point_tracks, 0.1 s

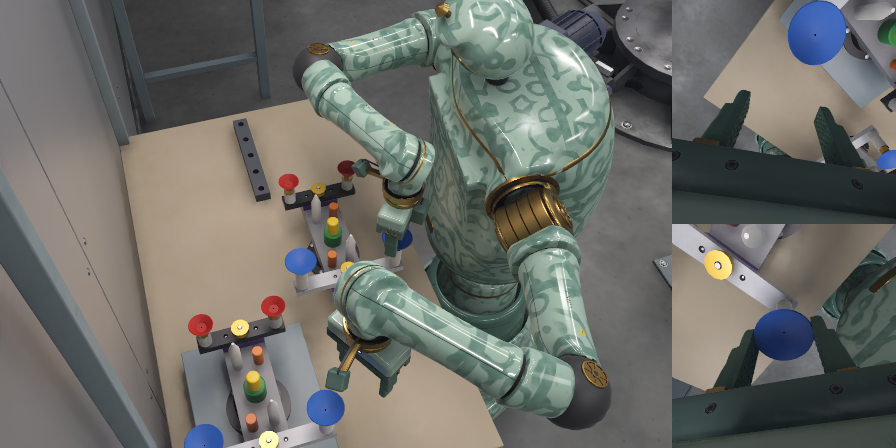R 110 24 1293, 0 60 80, 40 -73 55, 53. L 43 212 1037, 0 59 81, -73 -55 40, 66. Base. Camera 1223, 1 -59 -80
0: (401.4, 194.3, 1.197)
1: (388.9, 251.6, 1.273)
2: (403.4, 221.3, 1.313)
10: (368.2, 330.8, 0.941)
11: (342.9, 351.3, 1.055)
12: (387.7, 389.1, 1.020)
base: (0.000, 0.000, 0.000)

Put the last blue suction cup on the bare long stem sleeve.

0: (401.6, 194.6, 1.197)
1: (387.9, 254.7, 1.269)
2: (404.9, 218.9, 1.317)
10: (368.4, 330.9, 0.940)
11: (343.0, 351.4, 1.055)
12: (387.8, 389.2, 1.020)
